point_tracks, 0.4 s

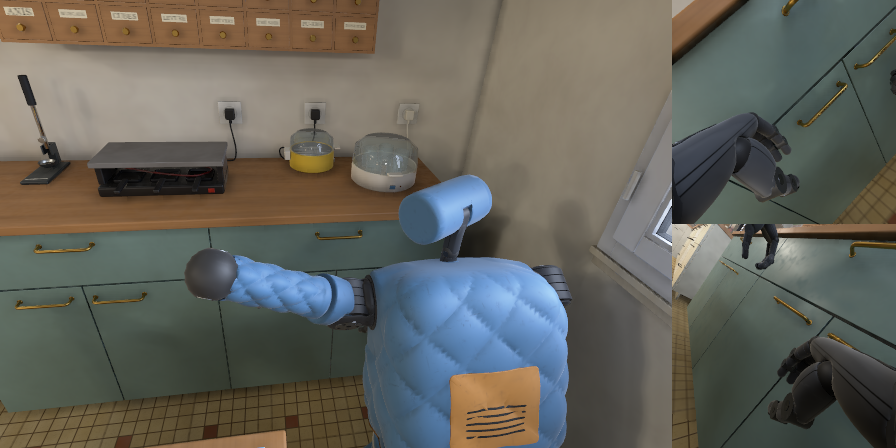R 70 342 1324, -45 58 68, -68 -72 16, 36, tips 17 21 124, 26 73 125, 6 73 125, -15 73 121. L -232 227 1181, -4 76 65, -6 65 -76, 30, tips 17 -23 124, 26 -70 125, 6 -70 125, -15 -70 121. Camera 1462, 5 -86 -51
0: (373.2, 307.2, 1.243)
1: (360.8, 328.3, 1.320)
2: (349.7, 315.9, 1.329)
3: (0.017, 0.021, 0.124)
4: (0.026, 0.073, 0.125)
5: (0.006, 0.073, 0.125)
6: (-0.015, 0.073, 0.121)
10: (255.8, 270.6, 1.103)
11: (257.8, 303.6, 1.162)
12: (261.2, 290.5, 1.200)
13: (0.017, -0.023, 0.124)
14: (0.026, -0.070, 0.125)
15: (0.006, -0.070, 0.125)
16: (-0.015, -0.070, 0.121)

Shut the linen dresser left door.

done
